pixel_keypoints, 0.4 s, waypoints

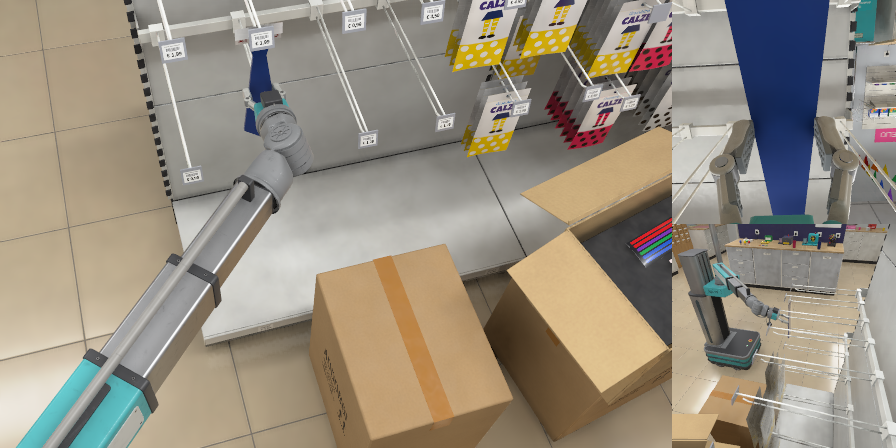R -136 -242 1375, -30 -62 72, -95 22 -21, 42. Camera 2102, 7 -53 -84

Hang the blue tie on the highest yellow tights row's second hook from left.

R439349504437297505410304507
